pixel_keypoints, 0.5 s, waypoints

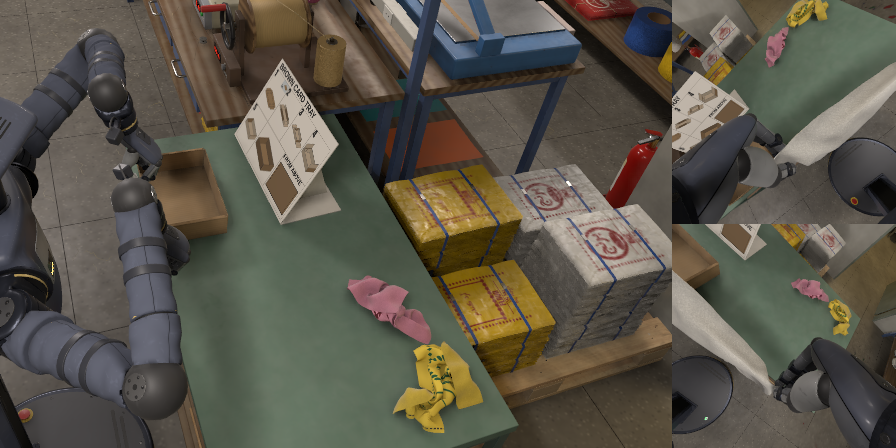R -348 86 1318, -45 71 54, 76 -1 64, 0, tips 13 38 125, 17 50 125, 4 43 122, -10 43 56, -22 42 51. L -433 -85 1469, -45 71 54, -86 -18 -47, 0, tips 15 -37 125, 24 -49 125, 7 -51 127, -10 -43 56, -22 -42 51. Base. Camera 2270, 11 -69 -72

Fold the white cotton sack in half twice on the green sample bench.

R340522524314587522327585524t505525490i503486495m501496497r500500500l501499500 L317397522t502472489i496512494m497514492r500500500l500500500 B500500500
